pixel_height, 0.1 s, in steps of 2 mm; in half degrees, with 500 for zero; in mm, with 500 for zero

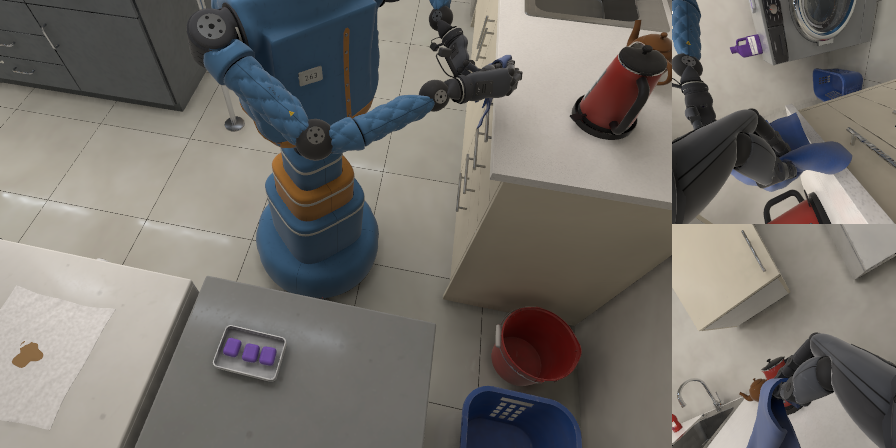R 421 716 901, 59 25 77, 80 -30 -51, 0, tips 17 36 125, 24 51 125, 6 52 126, -13 48 121. L 433 903 1079, 84 44 -31, 34 0 94, 4, tips 17 -31 125, 24 -51 125, 6 -52 126, -13 -48 121. Camera 1888, -1 85 53, 100 1 0

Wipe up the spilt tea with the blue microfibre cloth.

R509062587497498499501t503525491i499488495m500492496r500500500 L478081488496496485496t502475491i499513495m500507496r500500499
